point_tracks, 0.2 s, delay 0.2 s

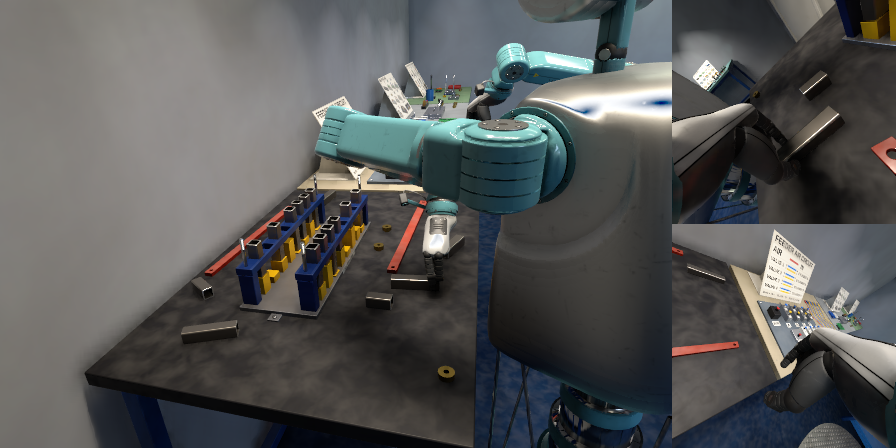R 389 -235 1177, 8 92 39, -25 -36 90, 28, tips 15 17 124, 15 76 125, 6 43 74. L 206 120 908, 8 92 39, 23 -40 89, 13, tips 16 -27 123, 16 -66 124, 6 -44 73. Base. Camera 502, -8 -92 -39
0: (479.3, 92.0, 1.130)
1: (482.0, 139.0, 1.156)
2: (472.4, 135.7, 1.199)
3: (0.015, 0.017, 0.124)
4: (0.015, 0.076, 0.125)
5: (0.006, 0.043, 0.074)
10: (432.7, 227.9, 0.861)
11: (432.6, 275.9, 0.922)
12: (432.2, 283.8, 0.893)
13: (0.016, -0.027, 0.123)
14: (0.016, -0.066, 0.124)
15: (0.006, -0.044, 0.073)
base: (0.000, 0.000, 0.000)

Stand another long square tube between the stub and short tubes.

0: (479.2, 92.1, 1.130)
1: (482.1, 139.1, 1.156)
2: (472.4, 135.8, 1.199)
3: (0.015, 0.016, 0.124)
5: (0.007, 0.044, 0.074)
10: (432.7, 227.8, 0.861)
11: (432.6, 277.2, 0.917)
12: (432.3, 282.1, 0.899)
13: (0.017, -0.047, 0.117)
14: (0.018, -0.046, 0.118)
15: (0.006, -0.044, 0.070)
